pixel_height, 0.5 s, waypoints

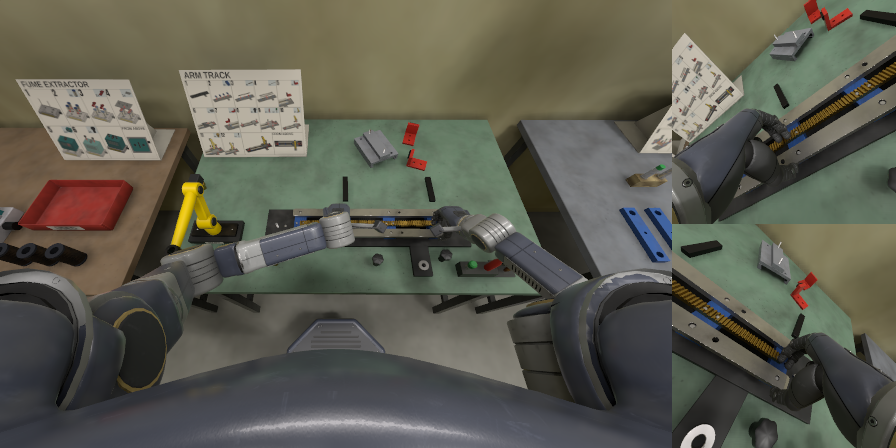R 327 683 338, 0 100 -1, 0 1 100, 38, tips 15 21 124, 24 76 125, 6 72 126, -10 40 64, -21 39 57. L 19 672 339, 1 100 -2, 0 -2 -100, 41, tips 15 -21 125, 24 -75 125, 6 -79 126, -10 -40 64, -21 -39 59. Base. Head 0 62. Camera 746, 0 88 47, 100 0 0

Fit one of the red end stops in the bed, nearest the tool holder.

R440228076500500500499t500500500i499497500m500501500r500500502l500500502 L279217138501519500496t500500499i499502500m501506499r500500503l500500501 B500500500 E500500
